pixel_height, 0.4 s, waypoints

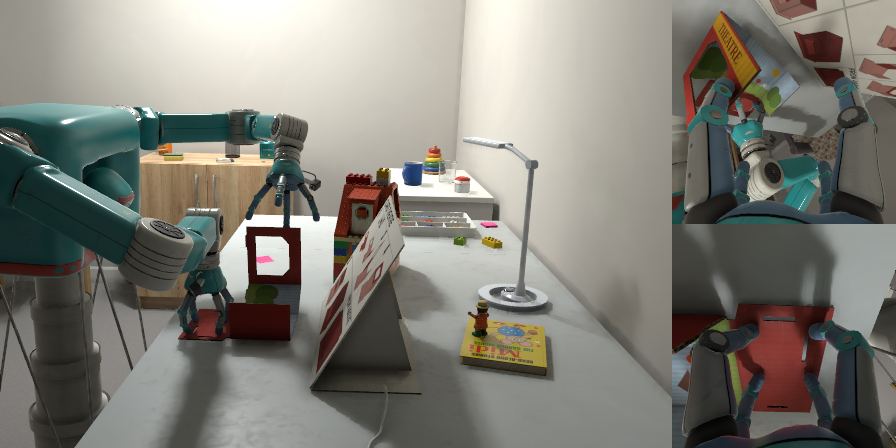R -261 523 1260, 0 100 0, -69 0 72, 73, tips 0 -43 123, 43 0 123, 0 43 123, -43 0 123. L -109 310 1352, -2 81 -59, 100 -1 -6, 126, tips 0 73 123, 72 0 123, 0 -73 123, -73 0 123. Base. Camera 538, 0 23 97, 100 -2 0

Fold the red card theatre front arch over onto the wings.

R206326007500500500499t500500500i493500501m500499500r503500501 L278220228512497496500t500500500i499500501m500500500r500500500 B500500500
